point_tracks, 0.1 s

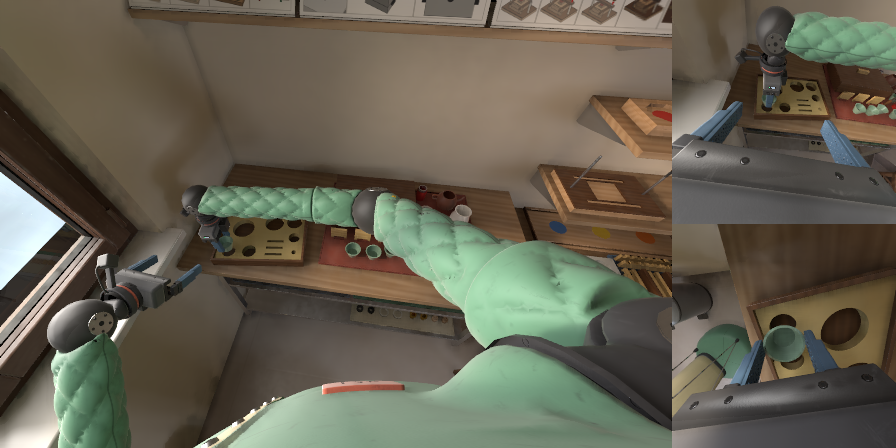R -390 60 931, 0 61 79, 3 -79 61, 55. L -393 100 652, 19 -36 91, 98 18 -13, 110. Base. Head -13 52. Camera 865, 0 -61 -79
0: (209.9, 218.7, 0.836)
1: (219.5, 249.5, 0.908)
2: (225.6, 231.5, 0.954)
10: (129.3, 294.0, 0.542)
11: (197.5, 269.7, 0.643)
12: (149.6, 259.1, 0.661)
base: (0.000, 0.000, 0.000)
head: (-0.226, 0.909)

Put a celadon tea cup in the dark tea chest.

0: (209.7, 219.5, 0.839)
1: (219.4, 249.7, 0.912)
2: (225.2, 232.5, 0.956)
10: (129.3, 294.1, 0.542)
11: (197.5, 269.7, 0.643)
12: (149.5, 259.1, 0.661)
head: (-0.224, 0.908)
